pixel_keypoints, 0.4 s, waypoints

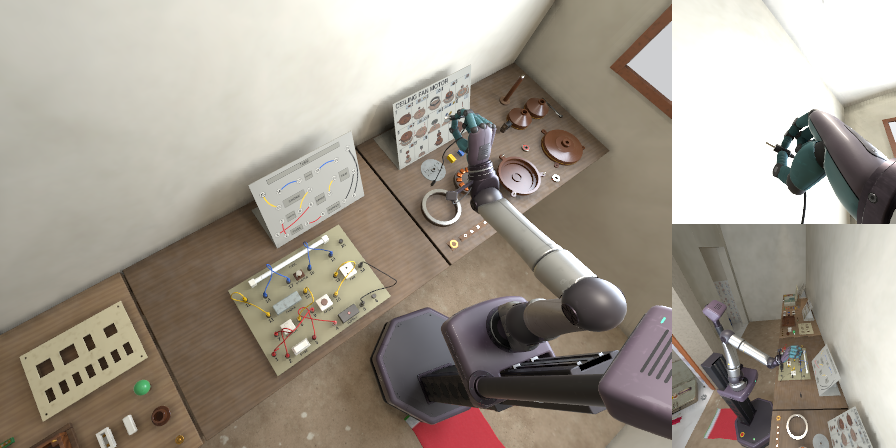R 302 -277 919, -43 -82 37, 10 -45 -88, 1, tips 19 34 106, 19 55 108, 7 45 63, -10 43 56, -22 42 51. Base. Camera 1323, 9 -40 -91

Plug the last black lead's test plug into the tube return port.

R644390504616340500618334507t500506497i501494497m500500500r500500501l501500501 B500499500
